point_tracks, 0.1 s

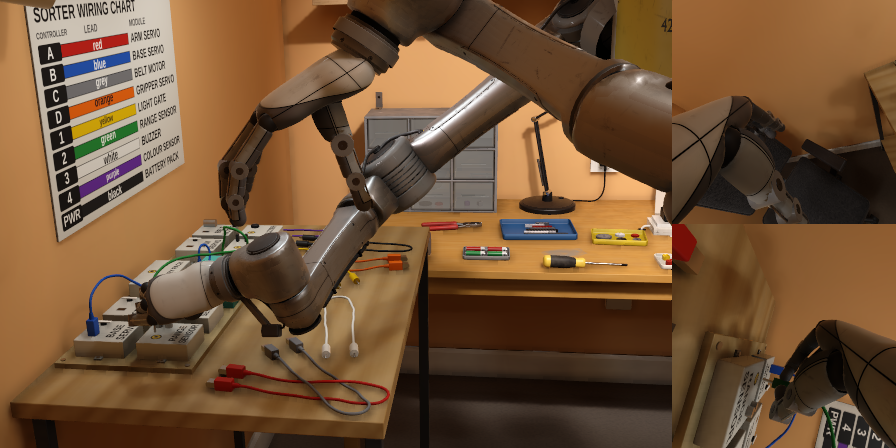R -273 137 1243, -51 24 82, -82 15 -55, 0, tips 18 39 122, 19 61 123, 7 49 66, -11 47 59. L -34 -21 804, 4 96 28, 98 -10 19, 104, tips 9 10 133, 25 -112 135, 6 -113 135, -11 -113 131. Base. Camera 545, -4 -96 -28
0: (180.8, 301.4, 1.144)
1: (158.0, 313.2, 1.249)
2: (145.4, 316.0, 1.238)
3: (0.018, 0.039, 0.122)
4: (0.019, 0.061, 0.123)
5: (0.007, 0.049, 0.066)
6: (-0.011, 0.047, 0.059)
10: (292.4, 75.8, 0.770)
11: (361.6, 195.3, 0.816)
12: (235.2, 207.2, 0.793)
13: (0.009, 0.010, 0.133)
14: (0.025, -0.112, 0.135)
15: (0.006, -0.113, 0.135)
16: (-0.011, -0.113, 0.131)
base: (0.000, 0.000, 0.000)

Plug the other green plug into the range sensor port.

0: (180.6, 303.0, 1.144)
1: (158.1, 314.0, 1.249)
2: (145.3, 316.9, 1.238)
3: (0.019, 0.052, 0.117)
4: (0.021, 0.050, 0.118)
5: (0.007, 0.049, 0.067)
6: (-0.011, 0.047, 0.060)
10: (292.4, 76.0, 0.770)
11: (361.5, 195.5, 0.816)
12: (235.1, 207.3, 0.793)
